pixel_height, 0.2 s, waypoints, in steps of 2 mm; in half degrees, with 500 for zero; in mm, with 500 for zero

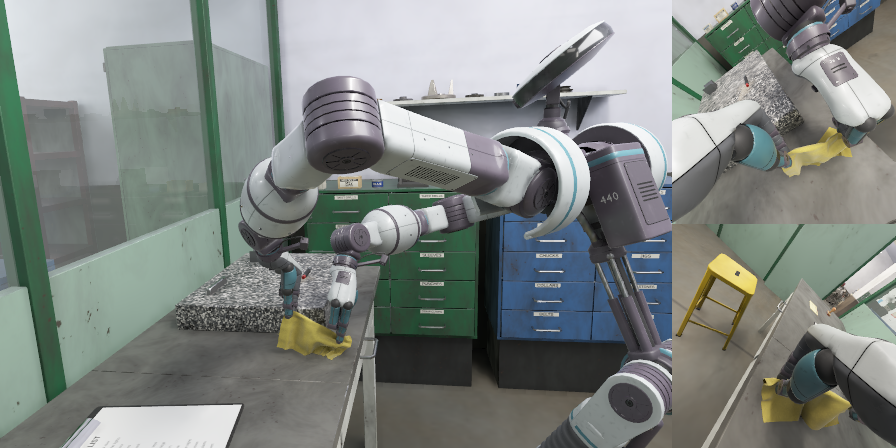R -12 506 1133, -18 98 -2, -18 -5 -98, 0, tips 21 47 154, 26 66 156, 9 56 79. L -137 442 1151, -1 99 -11, -19 -11 -97, 0, tips 22 -53 154, 24 -73 156, 9 -56 79. Camera 1401, -1 19 98, 100 4 0

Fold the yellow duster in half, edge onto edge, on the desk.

R339337442503500499500t501514496i501485494m500500500 L290311475500500500501t501485495i502516495m500500500
